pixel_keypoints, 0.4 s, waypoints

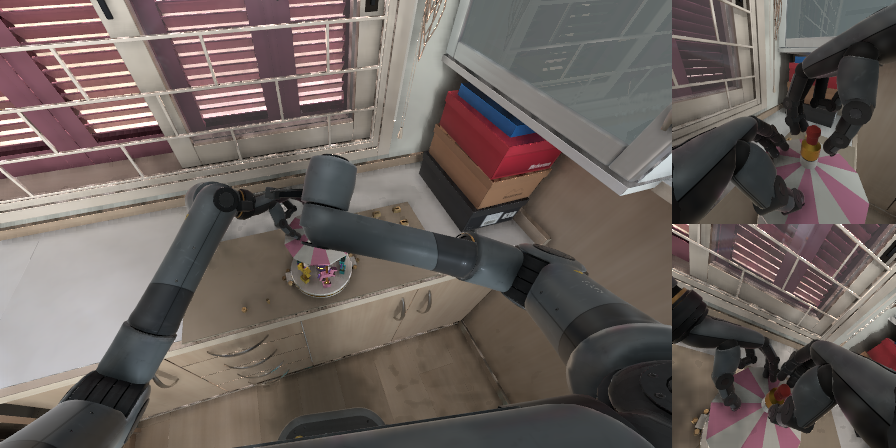R -42 -25 619, -11 62 78, 5 -78 63, 34, tips 17 21 124, 26 72 125, 6 72 124, -13 41 67. L -80 -3 670, 61 64 47, -42 76 -50, 57, tips 18 -10 123, 27 -83 125, 6 -84 124, -13 -40 66. Base. Camera 731, 0 -63 -78

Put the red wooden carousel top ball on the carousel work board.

R484422501479493507481472495t500507500i500494500m500495500r500500501 L432448504460515506474483501t498498500i500501500m500501501r500500500 B500500499
